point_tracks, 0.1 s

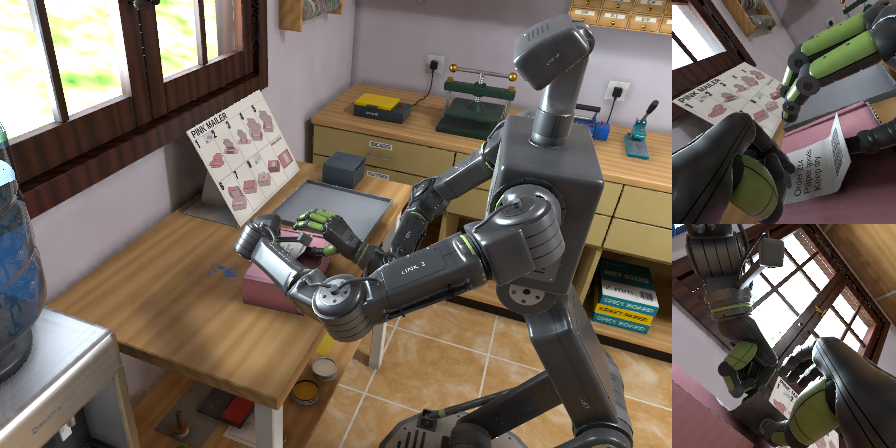R -80 29 1293, -87 -1 49, -28 -81 -51, 52, tips 16 9 124, 21 76 125, 4 76 125, -13 77 122, -27 78 109. L -146 52 1328, 4 53 85, 2 85 -53, 0, tips 21 -44 80, 17 -48 125, 6 -44 74, -10 -40 66, -22 -39 60. Base. Camera 1644, 5 -85 -52
0: (345.8, 236.3, 1.234)
1: (306.3, 247.2, 1.312)
2: (296.7, 223.0, 1.275)
3: (0.016, 0.009, 0.124)
4: (0.021, 0.076, 0.125)
5: (0.004, 0.076, 0.125)
6: (-0.013, 0.077, 0.122)
7: (-0.027, 0.078, 0.109)
10: (268.3, 218.0, 1.227)
11: (275.0, 248.0, 1.323)
12: (275.3, 240.9, 1.333)
13: (0.021, -0.044, 0.080)
14: (0.017, -0.048, 0.125)
15: (0.006, -0.044, 0.074)
16: (-0.010, -0.040, 0.066)
17: (-0.022, -0.039, 0.060)
base: (0.000, 0.000, 0.000)

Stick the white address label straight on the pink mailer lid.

0: (345.5, 236.2, 1.235)
1: (306.3, 247.9, 1.314)
2: (296.2, 222.2, 1.275)
3: (0.015, 0.005, 0.123)
4: (0.021, 0.077, 0.125)
5: (0.004, 0.077, 0.125)
6: (-0.013, 0.078, 0.122)
10: (268.1, 220.0, 1.230)
11: (274.9, 250.0, 1.326)
12: (275.2, 242.9, 1.337)
14: (0.016, -0.049, 0.125)
17: (-0.023, -0.038, 0.061)
